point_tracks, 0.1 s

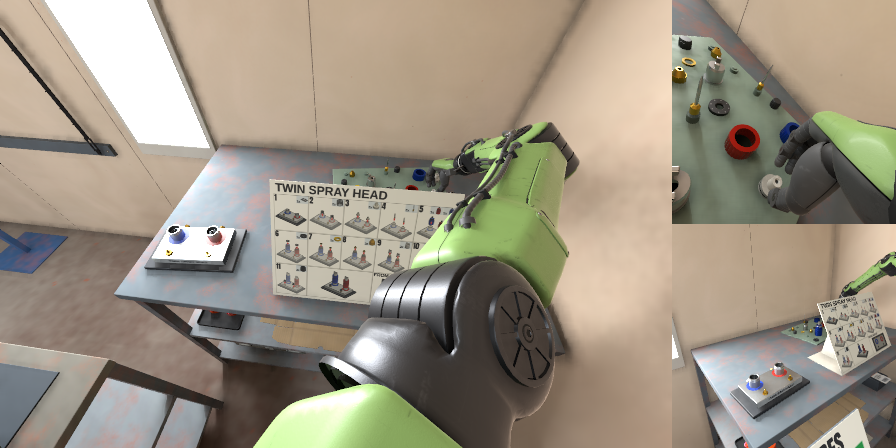R 333 -123 877, 0 64 77, -29 -73 61, 26, tips 15 26 125, 24 67 125, 6 67 125, -10 40 66. Base. Head -52 50. Camera 1484, 0 -64 -77
0: (445.5, 156.6, 0.785)
1: (437.7, 191.0, 0.863)
2: (430.5, 182.1, 0.891)
3: (0.015, 0.026, 0.125)
4: (0.024, 0.067, 0.125)
5: (0.006, 0.067, 0.125)
6: (-0.010, 0.040, 0.066)
base: (0.000, 0.000, 0.000)
head: (-0.909, 0.873)

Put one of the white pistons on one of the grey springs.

0: (443.8, 160.3, 0.798)
1: (436.3, 193.8, 0.876)
2: (429.3, 185.1, 0.904)
4: (0.024, 0.068, 0.125)
